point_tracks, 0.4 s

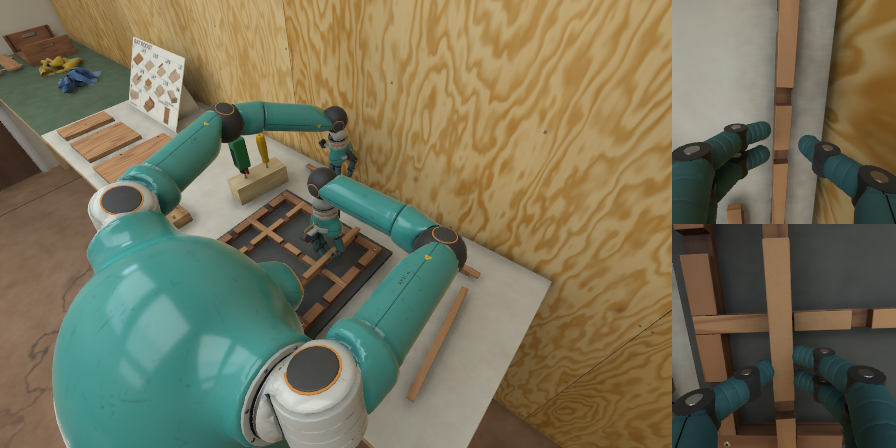R -20 79 930, 4 72 69, -76 -43 49, 12, tips 0 -16 144, 12 13 146, -12 13 146. L 32 -155 1145, 15 58 80, 65 -67 36, 23, tips 0 21 145, 12 -19 146, -12 -20 146. Base. Camera 794, -3 -68 -73
0: (325.3, 219.8, 0.848)
1: (332.2, 255.1, 0.923)
2: (323.4, 249.6, 0.938)
3: (0.000, -0.016, 0.144)
4: (0.012, 0.013, 0.146)
5: (-0.012, 0.013, 0.146)
10: (339.6, 149.3, 1.049)
11: (348.8, 172.3, 1.153)
12: (340.4, 180.4, 1.137)
13: (0.000, 0.021, 0.145)
14: (0.012, -0.019, 0.146)
15: (-0.012, -0.020, 0.146)
base: (0.000, 0.000, 0.000)

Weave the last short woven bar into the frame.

0: (326.7, 224.1, 0.853)
1: (331.8, 257.2, 0.932)
2: (326.1, 253.7, 0.942)
3: (0.000, 0.009, 0.131)
4: (0.012, -0.006, 0.137)
5: (-0.012, -0.006, 0.137)
10: (339.6, 149.3, 1.049)
11: (348.8, 172.4, 1.153)
12: (340.3, 180.5, 1.137)
14: (0.012, -0.020, 0.146)
15: (-0.012, -0.019, 0.146)
